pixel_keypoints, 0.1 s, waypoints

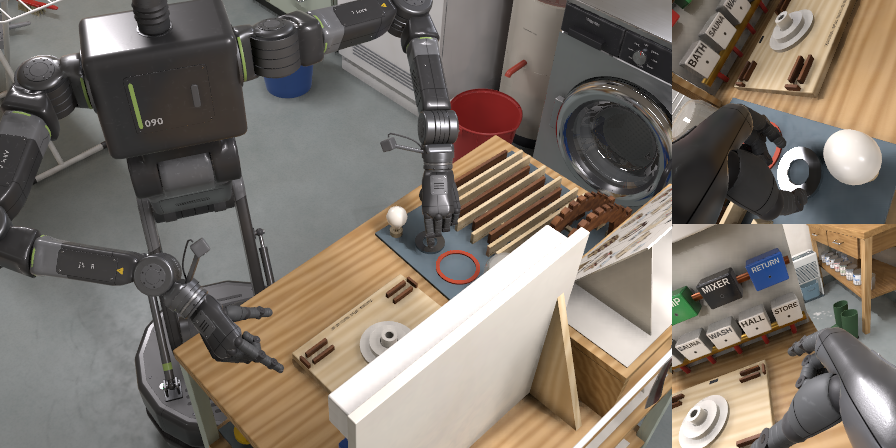R -110 197 1325, 81 25 53, 22 70 -67, 72, tips 15 -12 123, 15 105 124, 6 44 74, -10 40 66, -22 39 60. L 197 15 1637, 2 69 72, -1 -72 69, 33, tips 15 -14 125, 15 -80 125, 6 -44 75, -10 -40 66, -22 -39 60. Base. Camera 2107, -2 -69 -72

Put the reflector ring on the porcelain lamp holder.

R373651500431641499440701501t500500500i500500501m500500501r501500500l500499500 L595456507590502508593532505t500500500i500500500m500500500r500500500l501500499 B500500500
